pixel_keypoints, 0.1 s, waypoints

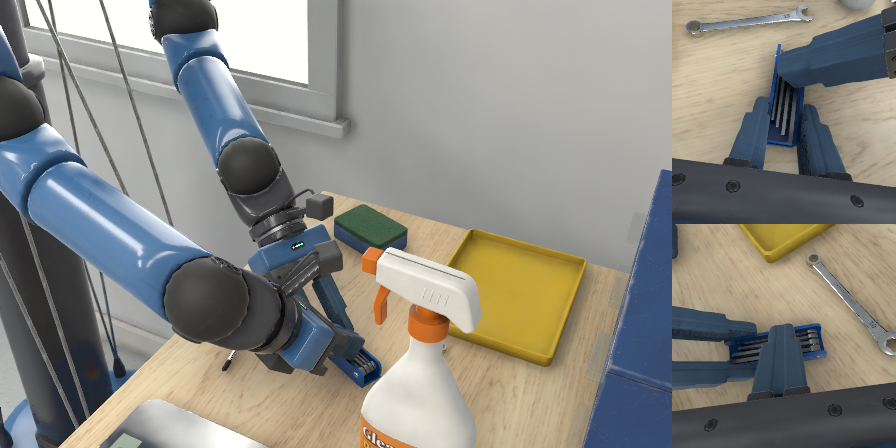R 14 137 812, 59 31 75, 61 44 -66, 0. L -7 129 851, 45 89 -12, -79 33 -51, 28. Camera 598, 1 -83 -55

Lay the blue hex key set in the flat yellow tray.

R443649501505673501516688501 L450525499485664508500654491
